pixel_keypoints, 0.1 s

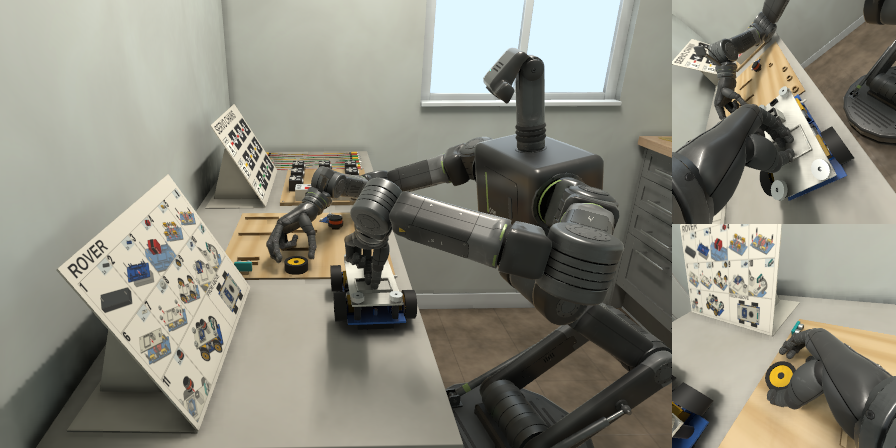R -97 73 1177, 11 92 -37, -98 5 -17, 61, tips 15 9 124, 24 84 126, 7 85 126, -10 40 66, -21 39 59. L 74 111 978, 0 92 39, 7 39 -92, 7, tips 15 -35 124, 24 -57 126, 6 -57 125, -10 -40 66, -21 -39 59. Base. Camera 551, 0 -93 -38

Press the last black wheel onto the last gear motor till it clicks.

R454476500476543501439546500t500496500i500504499m500503499r500500500l500500500 L538499500537590497535578502t499503501i500500500m500500500r499501500l500500500 B500500500
